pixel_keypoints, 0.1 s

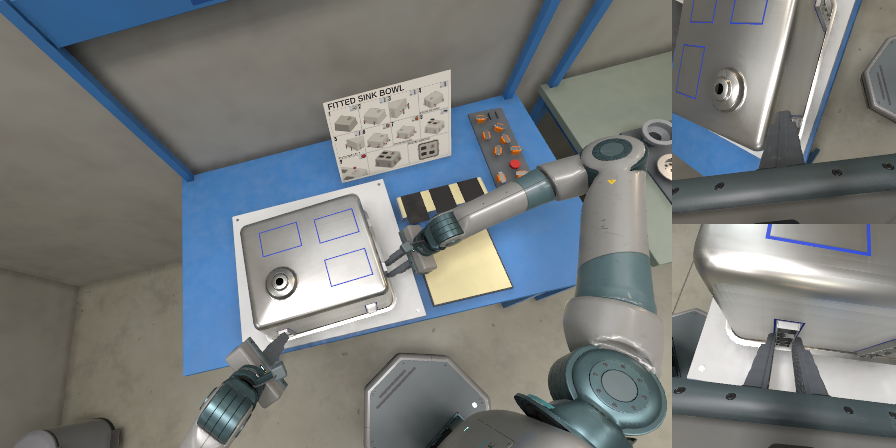R 163 137 965, -40 48 78, -25 -88 41, 25. L -134 287 787, 20 -12 97, 63 78 -3, 0. Base. Camera 1018, -13 -39 -91

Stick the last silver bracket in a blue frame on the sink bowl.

R575542501552571506551561496 L425710501 B500500500
